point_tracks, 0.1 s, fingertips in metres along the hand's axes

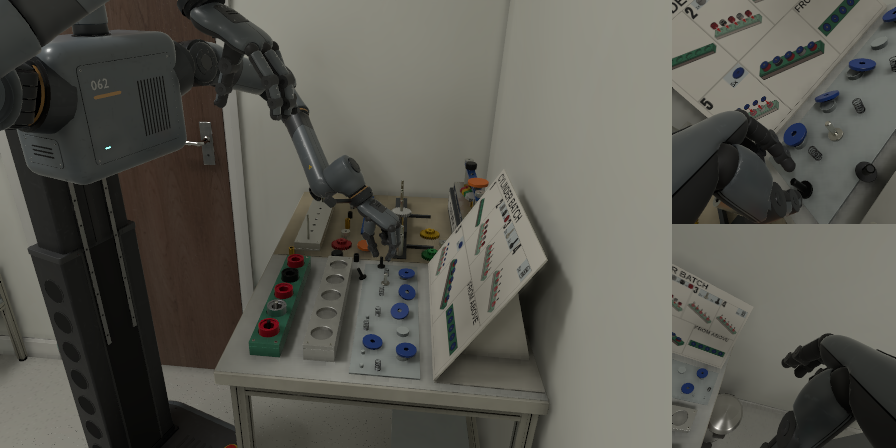R -118 -174 727, 0 90 43, 89 19 -41, 96, tips 17 -13 122, 29 106 123, 6 107 125, -18 107 121. L 116 72 1255, 6 91 40, -89 -13 43, 9, tips 16 -28 123, 25 -64 125, 6 -44 75, -13 -40 67. Base. Camera 645, 0 -90 -43
0: (246.2, 11.3, 0.675)
1: (220.6, 98.0, 0.750)
2: (287.2, 105.8, 0.703)
3 thumb: (0.017, -0.013, 0.122)
4 index: (0.029, 0.106, 0.123)
5 middle: (0.006, 0.107, 0.125)
6 ring: (-0.018, 0.107, 0.121)
10: (380.6, 207.2, 1.207)
11: (376.4, 251.2, 1.261)
12: (387.3, 253.0, 1.248)
13 thumb: (0.016, -0.028, 0.123)
14 index: (0.025, -0.064, 0.125)
15 middle: (0.006, -0.044, 0.075)
16 ring: (-0.013, -0.040, 0.067)
base: (0.000, 0.000, 0.000)

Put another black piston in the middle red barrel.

0: (245.8, 11.3, 0.675)
1: (220.4, 98.1, 0.750)
2: (286.9, 105.6, 0.702)
10: (380.5, 209.8, 1.208)
11: (376.4, 253.5, 1.263)
12: (387.2, 255.4, 1.250)
13 thumb: (0.016, -0.028, 0.124)
15 middle: (0.006, -0.044, 0.074)
16 ring: (-0.013, -0.040, 0.066)
